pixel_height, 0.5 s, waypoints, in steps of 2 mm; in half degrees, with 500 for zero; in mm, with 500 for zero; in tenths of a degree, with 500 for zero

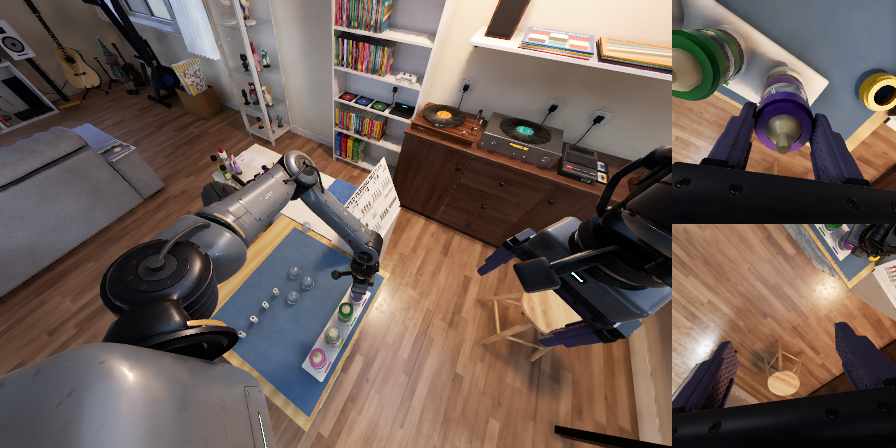R 253 311 97, 0 100 0, -42 0 91, 94. L 86 841 301, 0 100 0, 17 0 99, 53. Base. Camera 1735, 0 81 58, 100 0 0

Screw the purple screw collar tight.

R519298712 L357288445500605499490 B500500500
